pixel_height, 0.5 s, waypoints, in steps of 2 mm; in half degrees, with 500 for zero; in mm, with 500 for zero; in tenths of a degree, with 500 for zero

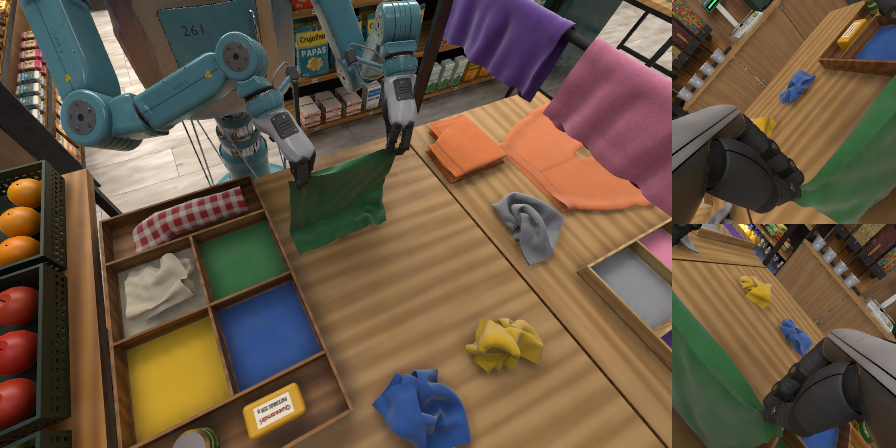R -49 454 386, 6 99 -9, 61 -10 -78, 0, tips 15 39 125, 21 47 125, 4 46 125. L 134 446 471, 3 99 -10, -22 10 97, 0, tips 12 -40 124, 21 -47 125, 5 -49 124. Base. Camera 1379, 3 85 53, 100 -4 0

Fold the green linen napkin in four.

R295175452502501501501t503528487i498484492m502492495 L381145456500500500500t507474489i498516492m500507496 B500500500
